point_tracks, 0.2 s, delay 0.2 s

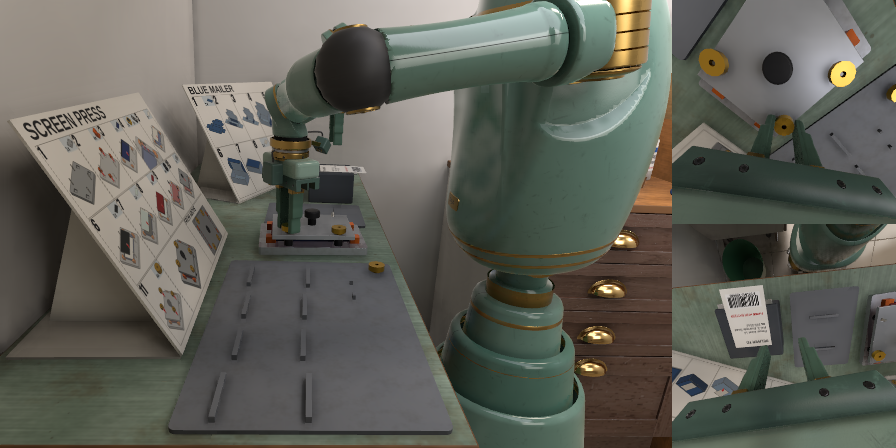R -1 -202 1173, -5 95 31, 19 31 -93, 40. L -84 -1 885, -5 95 31, 61 28 -74, 25. Base. Camera 334, 5 -95 -31
0: (337.0, 84.6, 1.136)
1: (332.3, 135.4, 1.201)
2: (337.0, 139.4, 1.145)
10: (289.3, 155.7, 0.848)
11: (294.8, 226.2, 0.868)
12: (280.9, 219.1, 0.902)
base: (0.000, 0.000, 0.000)

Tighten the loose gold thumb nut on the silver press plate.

0: (337.1, 84.5, 1.135)
1: (332.4, 135.4, 1.201)
2: (337.1, 139.3, 1.145)
10: (289.0, 156.0, 0.848)
11: (293.2, 226.4, 0.868)
12: (282.4, 219.7, 0.901)
